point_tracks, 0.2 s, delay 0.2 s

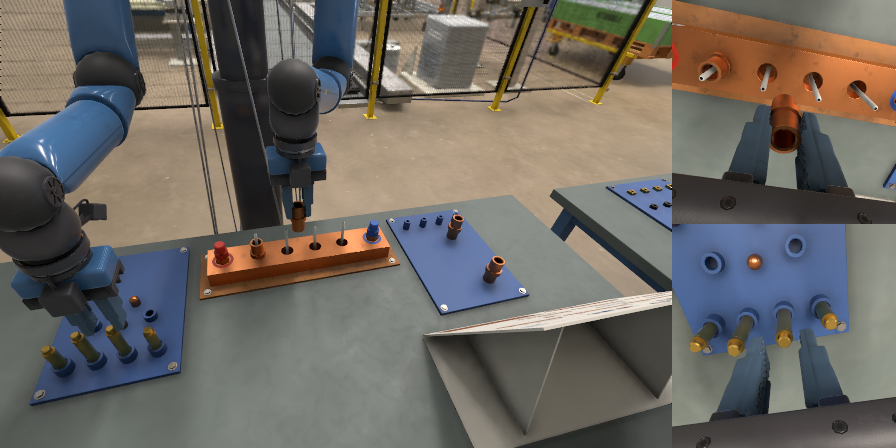R -333 139 480, -5 76 65, 96 -14 23, 28. L -72 -28 628, -5 76 65, 96 -14 23, 25. Base. Camera 539, 5 -76 -65
0: (62.4, 263.0, 0.402)
1: (83.9, 323.0, 0.475)
2: (121.2, 316.3, 0.486)
10: (294.7, 150.5, 0.550)
11: (308.3, 206.4, 0.633)
12: (284.8, 209.4, 0.623)
base: (0.000, 0.000, 0.000)

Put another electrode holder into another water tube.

0: (62.4, 263.2, 0.402)
1: (84.0, 323.1, 0.475)
2: (121.3, 316.4, 0.485)
10: (287.5, 150.2, 0.552)
11: (298.9, 206.4, 0.634)
12: (281.5, 208.6, 0.626)
